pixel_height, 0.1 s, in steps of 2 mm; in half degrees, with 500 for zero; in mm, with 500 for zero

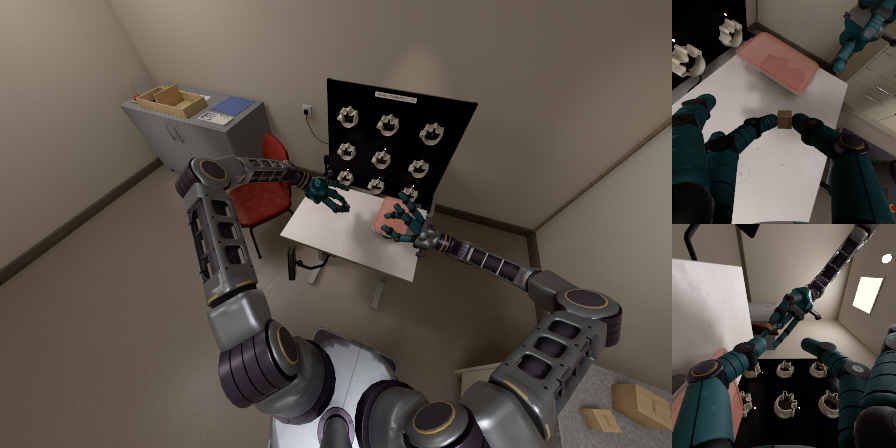R 249 857 644, -90 0 44, 0 -100 0, 60, tips 0 -46 232, 37 165 206, 0 43 234, -37 165 206. L 44 893 786, 79 61 -7, 9 -23 -97, 20, tips 0 27 231, 37 -124 232, 0 -22 232, -37 -124 232. Camera 1804, 0 80 60, 100 0 0

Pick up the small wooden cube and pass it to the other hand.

R386221474500500500501t500500500i500500500m500500500r500500500 L347206460501509481485t500495499i500499500m500508497r500499500
